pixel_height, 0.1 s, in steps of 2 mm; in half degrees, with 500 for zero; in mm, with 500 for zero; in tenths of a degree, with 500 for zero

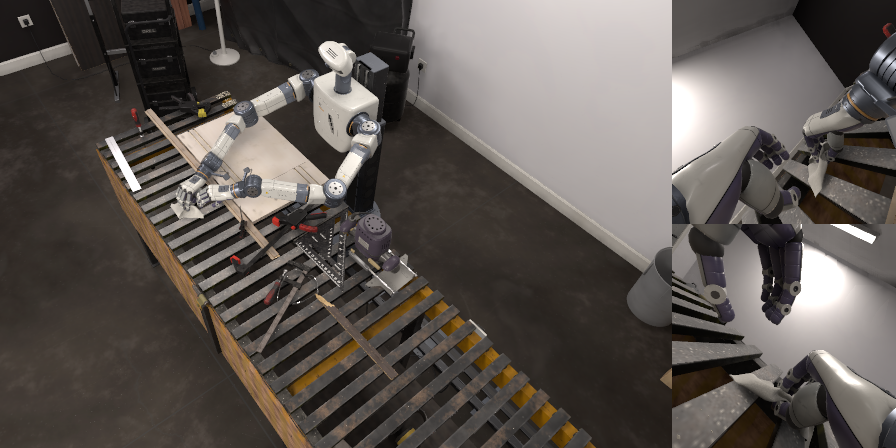R -563 1627 1402, -30 81 -51, -40 -59 -70, 2, tips 15 35 124, 21 51 125, 4 54 126, -12 52 122, -28 55 109. L -462 1552 1367, -54 84 -4, 84 55 6, 40, tips 15 -20 124, 21 -74 125, 4 -75 125, -12 -75 122, -27 -77 109. Base. Camera 2492, 3 77 63, 100 -4 0

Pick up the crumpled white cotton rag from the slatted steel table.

R187206433500500500498t500505500i500496499m500495500r500495500l501495500 L207201470500500500501t500500500i500499500r500501500 B500500500
